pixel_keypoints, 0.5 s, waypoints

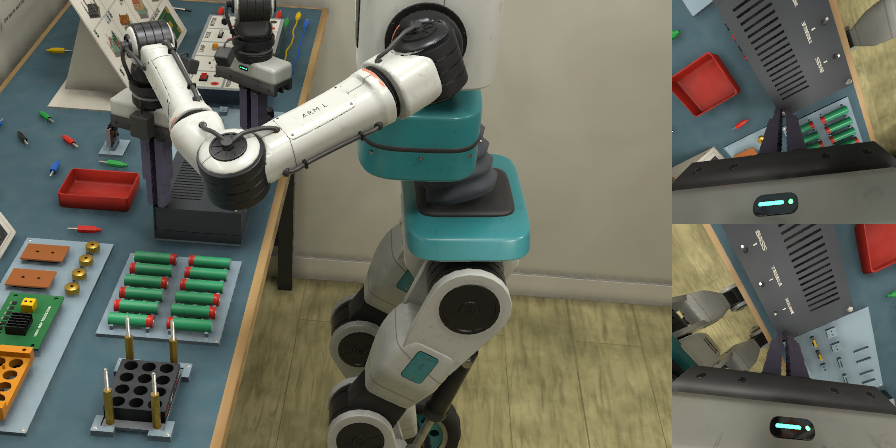R -141 -135 1920, -4 85 53, -79 -35 51, 7. L -278 -44 1764, -3 85 52, 91 24 -33, 8. Base. Camera 984, 4 -85 -53

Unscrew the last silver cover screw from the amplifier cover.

R417286500423382503411381497 L320356500330457503317457497 B500500500
